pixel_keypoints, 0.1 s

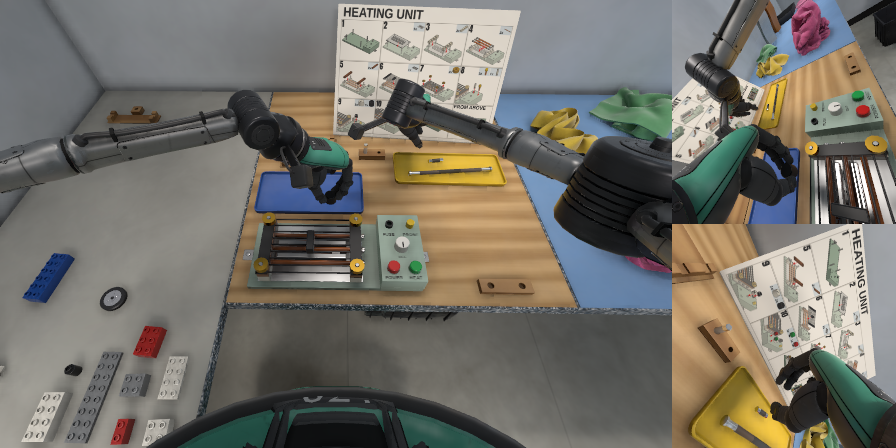R 193 -206 727, 50 42 75, -6 -86 52, 24, tips 15 27 124, 24 66 125, 6 67 125, -10 40 66, -21 39 59. L -10 -57 583, 0 57 82, -87 40 -28, 14, tips 15 -30 124, 24 -60 125, 6 -59 125, -10 -43 56, -22 -41 51. Base. Head 0 52. Camera 1363, 0 -57 -82

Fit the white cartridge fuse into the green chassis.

R552308481558378502557358499t500499500i500500500m500501500r500500500l500500500 L493381500489457503499451496t500487496i499505498m500506498r500501500l500500500 B500500500
